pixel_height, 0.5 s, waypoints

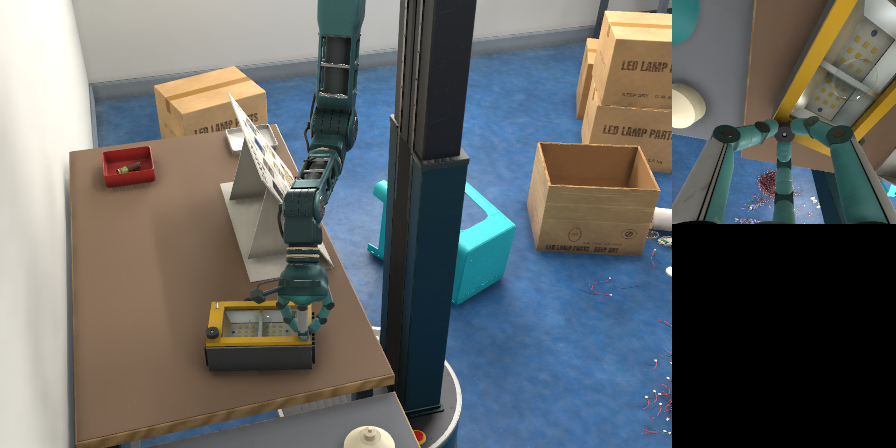R -57 1022 1080, 1 100 0, 2 0 100, 18, tips 0 -17 152, 16 9 152, -15 9 151. Base. Camera 1117, 0 58 81, 100 0 0

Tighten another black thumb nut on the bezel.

R304327095500476500505t500498500i502502500m497501499 B500500500
